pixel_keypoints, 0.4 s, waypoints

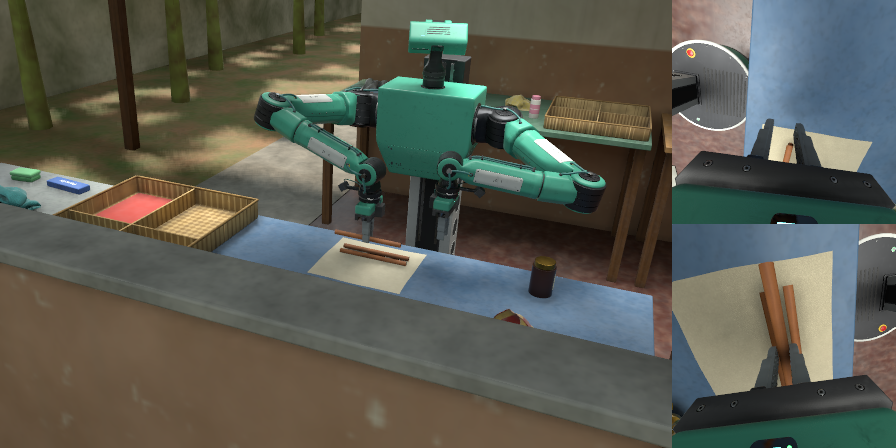R 95 39 1947, -3 91 42, 39 -38 84, 16. L 312 27 1898, -3 91 41, -40 37 -84, 28. Base. Camera 903, 2 -91 -41

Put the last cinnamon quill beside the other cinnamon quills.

R540474502537531504539525500 L611456500605517500609508500 B500500500
